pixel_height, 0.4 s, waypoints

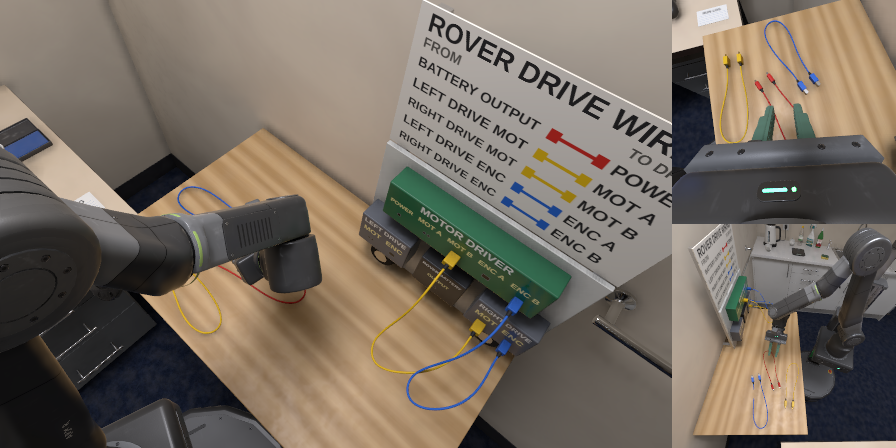R -118 695 374, -39 77 51, 79 -1 62, 27. Camera 843, 5 84 53, 100 -6 0

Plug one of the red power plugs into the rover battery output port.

R219239056499445500500
